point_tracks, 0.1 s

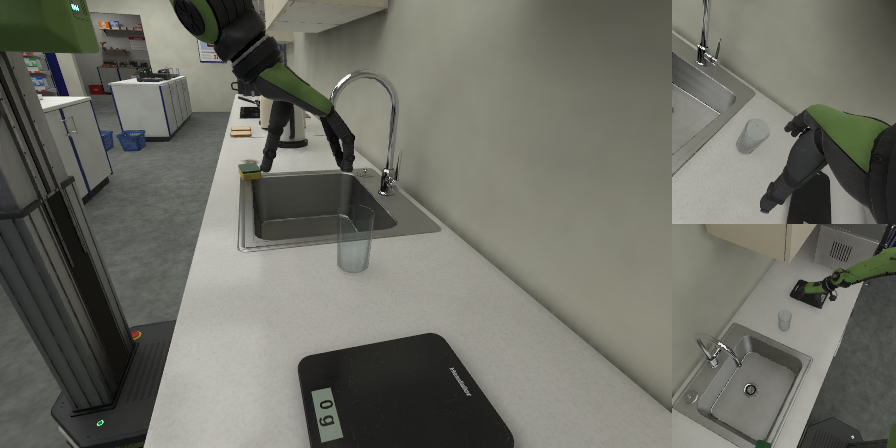R -46 -93 481, -3 89 46, 97 -9 23, 96, tips 15 -12 123, 21 106 124, 4 106 125, -13 107 122. Camera 1288, 3 -89 -46
0: (303.0, 74.7, 0.427)
1: (265.6, 163.4, 0.468)
2: (341.2, 160.1, 0.495)
3: (0.015, -0.012, 0.123)
4: (0.021, 0.106, 0.124)
5: (0.004, 0.106, 0.125)
6: (-0.013, 0.107, 0.122)

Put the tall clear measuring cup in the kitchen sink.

0: (303.0, 98.1, 0.440)
1: (266.5, 182.2, 0.481)
2: (340.0, 178.2, 0.508)
